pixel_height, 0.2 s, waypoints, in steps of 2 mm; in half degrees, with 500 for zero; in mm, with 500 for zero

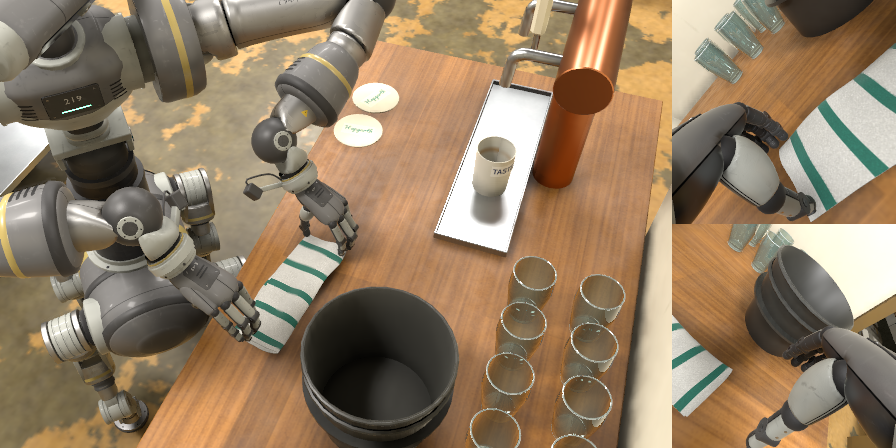R -167 831 552, 0 100 0, 92 0 -39, 79, tips 13 -7 104, 17 85 105, 3 85 105, -11 86 103, -23 83 88. L -33 946 775, 1 100 -1, -85 1 53, 61, tips 12 -3 104, 18 -76 105, 3 -76 105, -11 -77 102, -22 -76 91. Camera 1869, -1 76 65, 100 1 0

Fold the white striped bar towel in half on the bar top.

R224311519500500500499t500499500i500500500m500500500r500500500l500501499 L324242457499501498499t500500501i500500500m500500500r500500500l499497499
